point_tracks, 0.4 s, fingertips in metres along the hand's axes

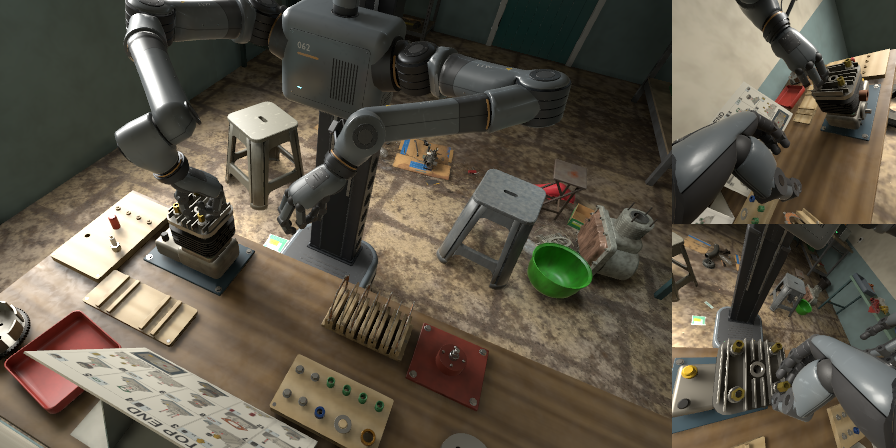R -296 -24 859, -27 73 63, 85 -13 51, 21, tips 16 28 123, 25 65 124, 6 66 124, -13 40 67. L -65 -9 817, -9 68 72, 86 -31 40, 47, tips 17 -15 124, 26 -78 125, 6 -78 125, -13 -40 66. Base. Camera 832, 9 -69 -72
0: (201.2, 166.5, 0.783)
1: (188.0, 213.0, 0.848)
2: (207.6, 210.8, 0.870)
3 thumb: (0.016, 0.028, 0.123)
4 index: (0.025, 0.065, 0.124)
5 middle: (0.006, 0.066, 0.124)
6 ring: (-0.013, 0.040, 0.067)
10: (305.4, 173.5, 0.730)
11: (317.6, 213.8, 0.831)
12: (288.4, 223.8, 0.804)
13 thumb: (0.017, -0.015, 0.124)
14 index: (0.026, -0.078, 0.125)
15 middle: (0.006, -0.078, 0.125)
16 ring: (-0.013, -0.040, 0.066)
base: (0.000, 0.000, 0.000)

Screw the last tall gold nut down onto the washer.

0: (193.1, 162.4, 0.789)
1: (193.6, 217.6, 0.841)
2: (201.2, 207.4, 0.875)
3 thumb: (0.017, 0.028, 0.123)
4 index: (0.026, 0.065, 0.125)
10: (305.6, 173.3, 0.730)
11: (317.8, 213.6, 0.830)
12: (288.5, 223.7, 0.803)
13 thumb: (0.016, -0.015, 0.124)
14 index: (0.026, -0.079, 0.125)
15 middle: (0.006, -0.079, 0.125)
